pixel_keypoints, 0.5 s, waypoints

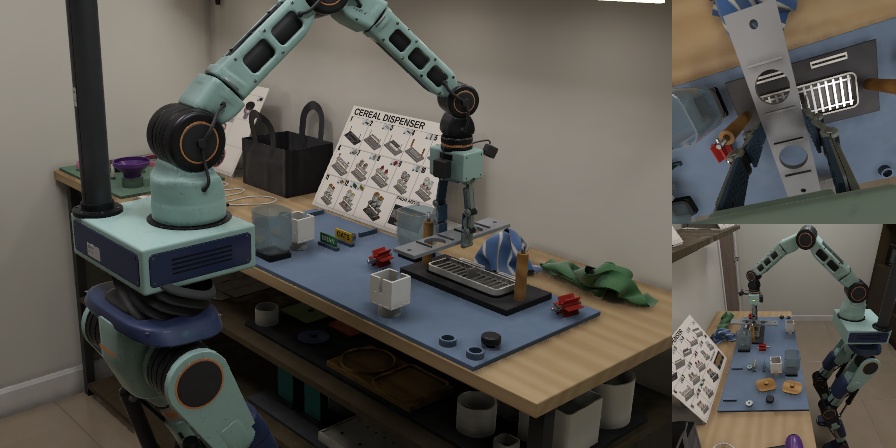R 246 19 1769, 2 95 32, 63 24 -74, 59. Base. Camera 669, 1 -95 -30

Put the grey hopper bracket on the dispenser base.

R624386488608467483634476492 B500500500
